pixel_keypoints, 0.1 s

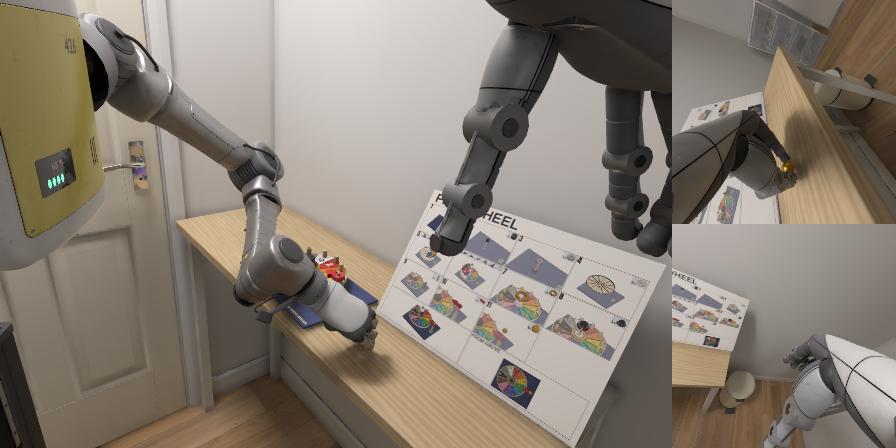R 119 1 230, -5 92 38, 99 -1 17, 104, tips 9 -10 133, 25 112 135, 7 113 135, -11 113 131. L 49 223 779, 34 57 75, -78 -27 56, 6, tips 16 -34 134, 17 -65 136, 7 -48 68, -11 -46 61. Base. Camera 519, 5 -93 -38

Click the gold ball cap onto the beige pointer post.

R775139502606501501803499501 L501645499520672500528679505t501493498i501507498m500499499r500500499 B500500500
